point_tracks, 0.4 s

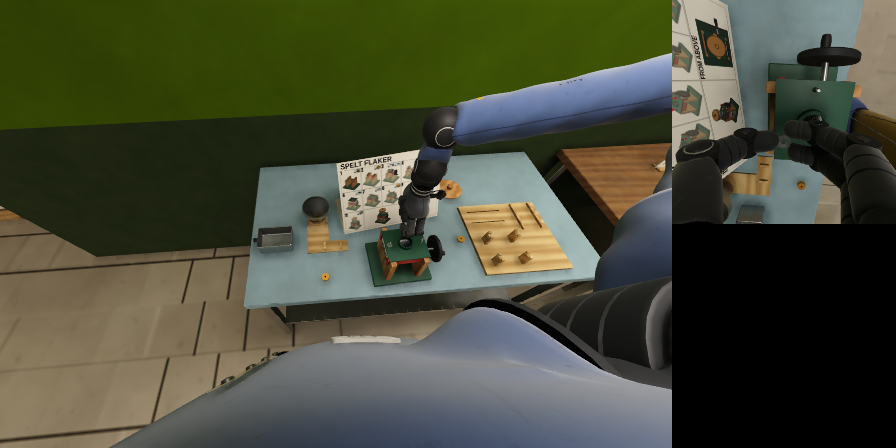R 232 2 831, 0 54 84, 11 84 -54, 7, tips 0 -17 158, 15 9 159, -15 15 160. Base. Camera 892, 0 -54 -84
0: (413.8, 201.7, 0.730)
1: (403.2, 220.4, 0.838)
2: (405.3, 227.1, 0.824)
3: (0.000, -0.017, 0.158)
4: (0.015, 0.009, 0.159)
5: (-0.015, 0.015, 0.160)
base: (0.000, 0.000, 0.000)

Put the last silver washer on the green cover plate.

0: (425.6, 202.5, 0.729)
1: (413.9, 221.4, 0.837)
2: (415.7, 227.4, 0.824)
3: (0.000, -0.015, 0.157)
5: (-0.015, 0.013, 0.159)
